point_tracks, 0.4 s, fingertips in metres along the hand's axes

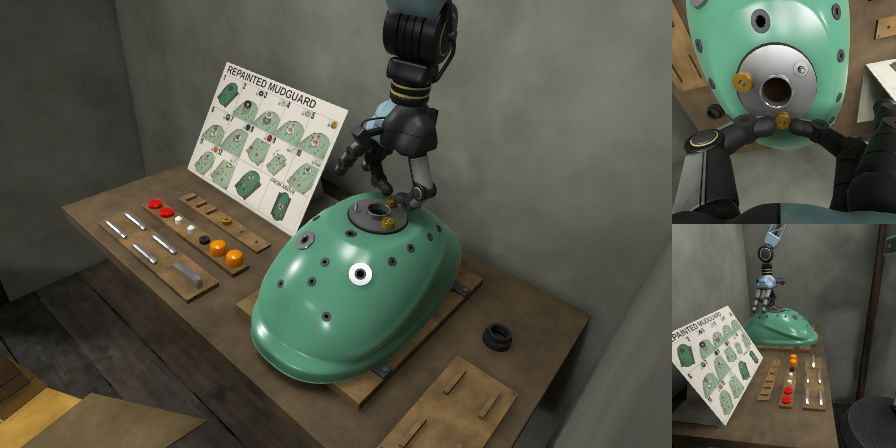R 98 -45 808, -7 82 57, -56 -51 66, 15, tips 0 -22 158, 30 117 163, 0 16 159, -30 114 166. Base. Camera 626, 7 -82 -57
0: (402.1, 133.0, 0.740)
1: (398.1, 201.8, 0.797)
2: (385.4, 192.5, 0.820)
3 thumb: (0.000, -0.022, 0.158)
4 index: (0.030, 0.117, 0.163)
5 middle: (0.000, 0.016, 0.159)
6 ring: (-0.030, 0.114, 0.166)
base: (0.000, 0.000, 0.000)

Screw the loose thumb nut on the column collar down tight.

0: (402.6, 133.4, 0.741)
1: (391.0, 200.4, 0.801)
2: (393.1, 194.9, 0.817)
3 thumb: (0.000, -0.018, 0.157)
5 middle: (0.000, 0.013, 0.158)
6 ring: (-0.030, 0.119, 0.161)
